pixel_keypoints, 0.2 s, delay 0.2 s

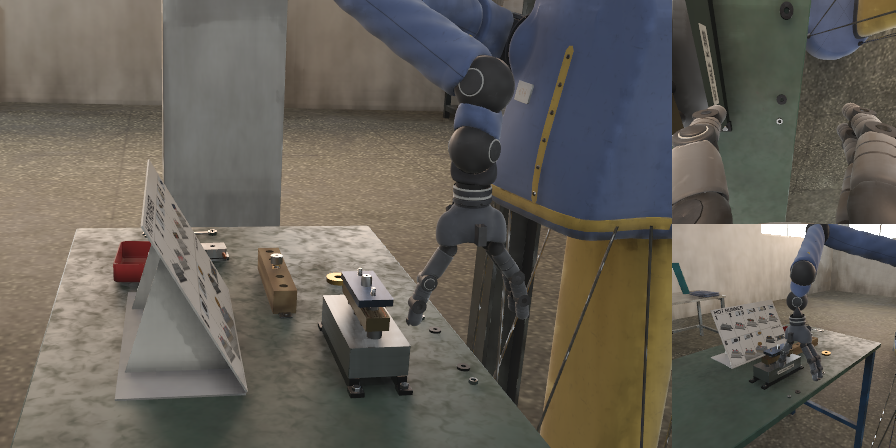R 213 136 1327, 1 96 30, 98 -7 19, 152, tips 0 -90 177, 15 87 178, -15 88 179. Base. Camera 604, 5 -96 -29

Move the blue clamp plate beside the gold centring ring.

R612457489566569491650560487t500516499i500480499m500480499 B500500500
